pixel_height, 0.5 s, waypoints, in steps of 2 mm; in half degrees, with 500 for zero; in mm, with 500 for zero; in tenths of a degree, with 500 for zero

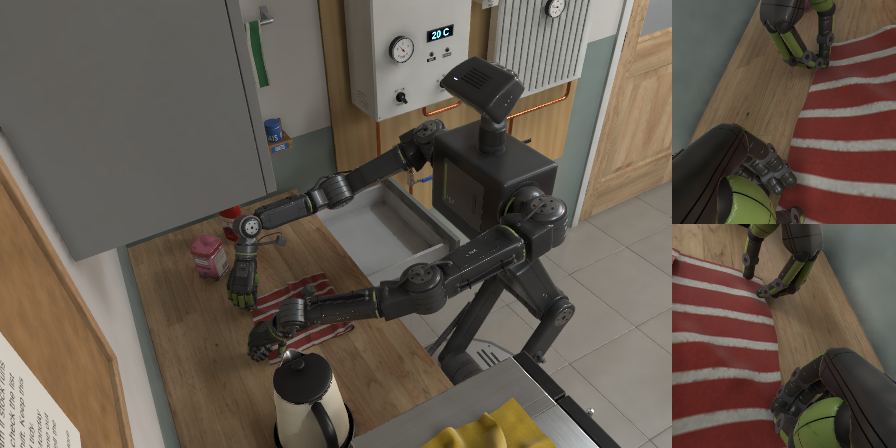R -334 1077 1014, 0 100 1, -20 1 -98, 0, tips 16 51 119, 21 58 124, 4 56 123, -12 57 122, -27 59 110. L -261 1075 841, 2 100 -1, 90 -2 -43, 17, tips 15 -30 124, 21 -63 126, 4 -63 126, -12 -64 121, -28 -65 109. Base. Camera 2002, -6 62 78, 100 9 0

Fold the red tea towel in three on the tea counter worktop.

R252299469502500500518t499479505i500506502m500507502r500507500l500507500 L273351462500500500503t500500499i500497501m499498500r500500500l500500500 B500500500
